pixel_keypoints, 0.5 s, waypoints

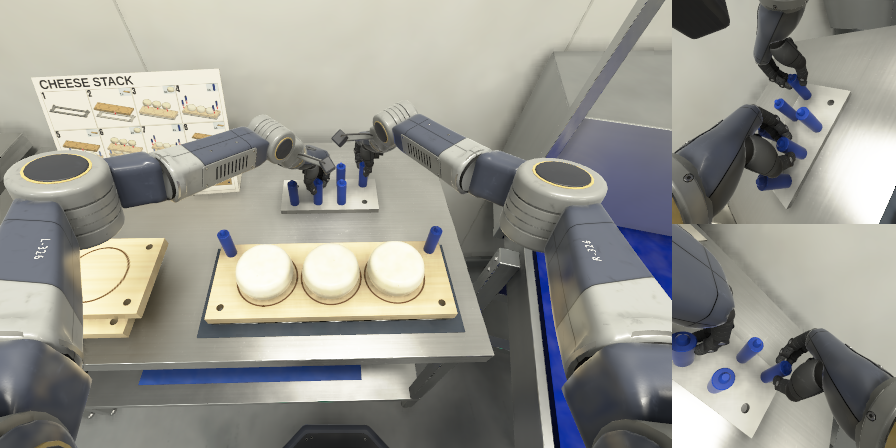R 73 -143 831, 0 62 78, -21 -77 61, 17, tips 15 32 124, 24 64 125, 6 63 125, -10 40 61, -21 40 56. L -46 -93 792, 0 62 78, -50 68 -54, 17, tips 15 -31 124, 23 -64 125, 6 -63 125, -10 -40 62, -21 -40 56. Base. Head 0 52. Camera 638, 0 -62 -79

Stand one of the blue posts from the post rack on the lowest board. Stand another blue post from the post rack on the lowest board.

R532339468529407477527399467t502511497i499493498m500495498r500501496l500501496 L477366466477433474482425465t501488497i499506498m500506498r500499496l500499496 B500500500 E501500
